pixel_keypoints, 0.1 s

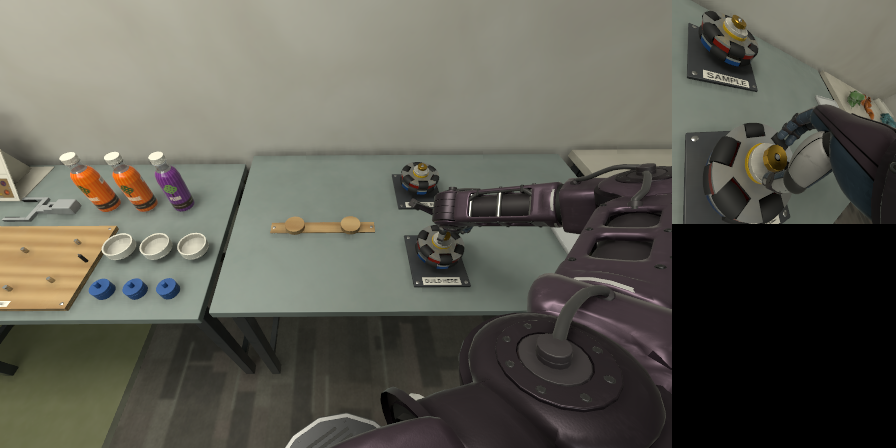R 285 25 736, 2 64 77, 71 -55 44, 44, tips 12 11 104, 20 67 105, 5 68 105, -8 34 53, -19 34 48. Base. Head -31 50. Camera 689, 0 -64 -77

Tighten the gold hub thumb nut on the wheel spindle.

R625457512602518508618494513t500500500i500500500m500500500r500500502l501500501 B500500500
